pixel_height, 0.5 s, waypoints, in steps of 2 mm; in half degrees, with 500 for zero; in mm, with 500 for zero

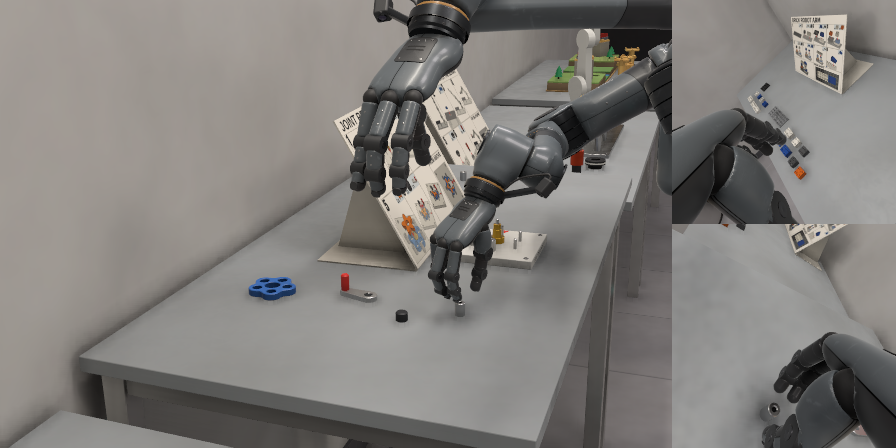R 182 507 1238, 1 100 0, -79 1 -61, 33, tips 16 22 123, 26 71 125, 6 72 125, -13 40 67. L 56 219 871, 0 100 0, 53 0 85, 96, tips 17 13 122, 29 -106 123, 6 -107 125, -18 -107 121. Camera 1373, -1 31 95, 100 3 0

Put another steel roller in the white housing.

R460302421500500500483t500507500i500490500m500490500r500500500 L396166577
